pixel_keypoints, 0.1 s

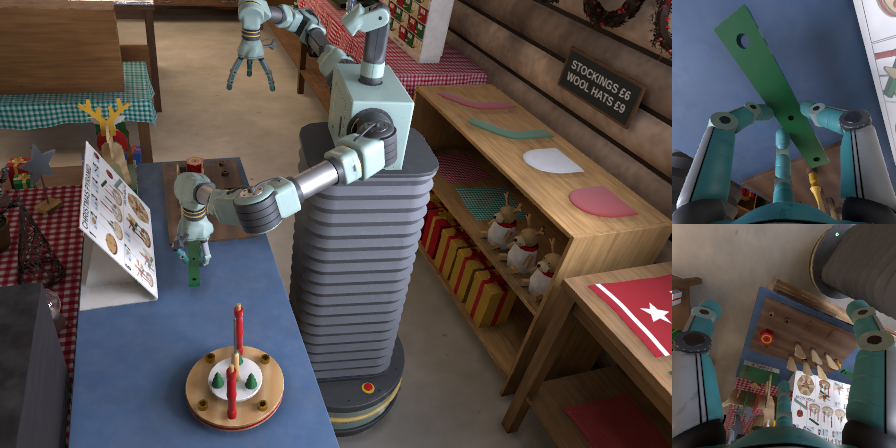R -292 -484 1845, -10 80 59, 17 60 -79, 142, tips 0 -82 147, 71 41 147, -71 41 147. L -395 97 1536, -11 80 59, -97 6 -26, 33, tips 0 29 147, 18 -12 146, -19 -13 145. Base. Camera 1066, 10 -80 -59

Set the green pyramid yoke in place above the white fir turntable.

R414235500i500500500m500500500 L359493495354544496368542493t500492498i499506499m499505499 B500500500
